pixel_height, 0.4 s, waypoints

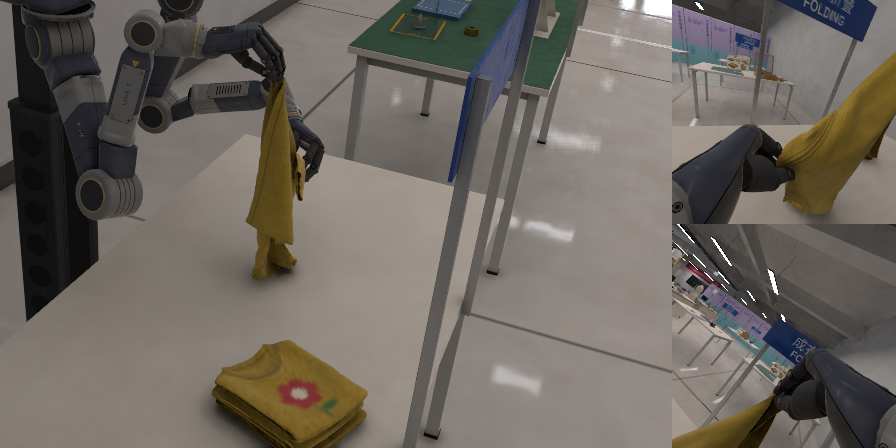R -45 570 1504, 73 69 3, 68 -73 3, 0, tips 13 39 125, 21 50 125, 4 49 126, -12 47 122, -28 49 109. L 8 871 1705, -19 61 -77, -92 16 36, 0, tips 17 -41 126, 23 -54 126, 3 -46 125, -13 -47 122, -27 -49 109. Base. Camera 1051, 5 50 86, 99 -11 0

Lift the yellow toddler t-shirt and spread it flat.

R275071481t506535483i498481491m501489494r500500500l500501500 L295173179500500500501t502465483i496520491m502507496r500500500l500500500 B500500500
